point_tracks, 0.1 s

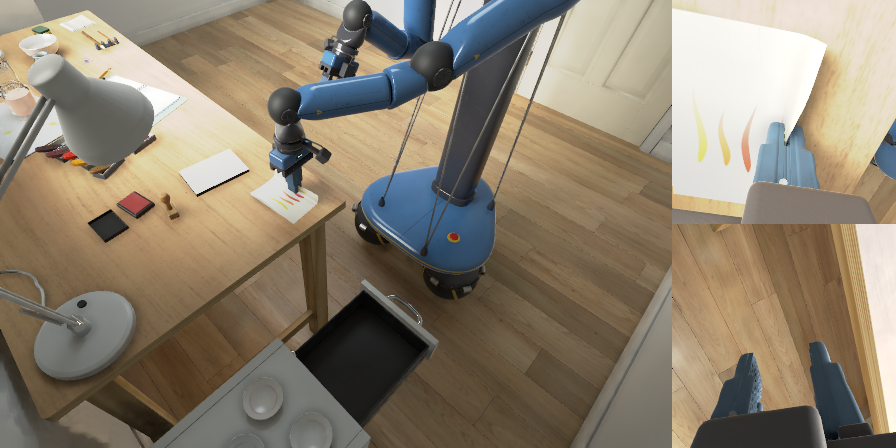R -27 -343 1078, -36 82 45, -71 7 -70, 38. L -102 -95 956, 0 64 77, 64 -59 50, 2. Camera 924, 0 -64 -77
0: (341.5, 56.6, 1.024)
1: (332.9, 101.6, 1.098)
2: (317.8, 98.4, 1.057)
10: (289.5, 146.2, 0.865)
11: (296.7, 182.5, 0.962)
12: (290.6, 187.2, 0.951)

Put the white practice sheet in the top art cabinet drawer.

0: (341.5, 56.5, 1.023)
1: (332.9, 101.6, 1.097)
2: (317.8, 98.4, 1.057)
10: (292.3, 137.8, 0.850)
11: (296.5, 177.5, 0.943)
12: (290.6, 181.5, 0.932)
